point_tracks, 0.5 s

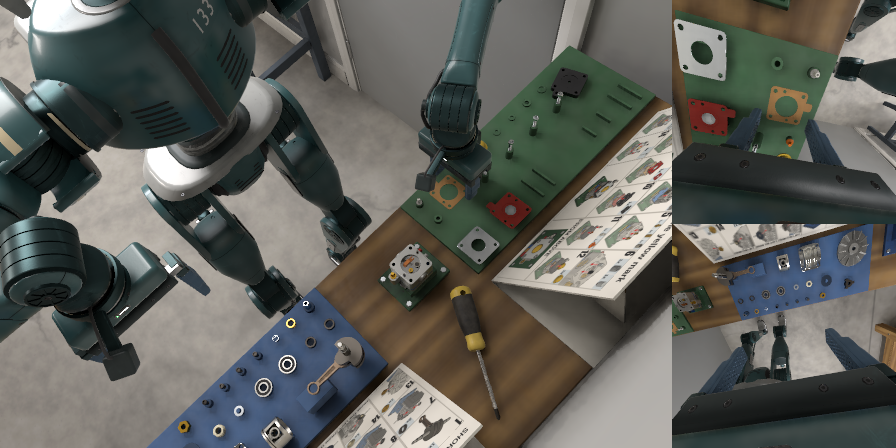R -207 115 655, 20 40 89, -72 68 -14, 110. L 203 -76 943, 20 40 90, -67 -61 42, 62. Base. Camera 888, -20 -40 -89
0: (101.7, 290.6, 0.548)
1: (201.8, 281.9, 0.664)
2: (117.8, 358.8, 0.646)
10: (453.0, 141.7, 0.836)
11: (436.0, 165.1, 0.961)
12: (472.2, 192.9, 0.926)
base: (0.000, 0.000, 0.000)

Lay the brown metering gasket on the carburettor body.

10: (452.3, 146.7, 0.847)
11: (435.5, 169.2, 0.972)
12: (471.3, 196.9, 0.937)
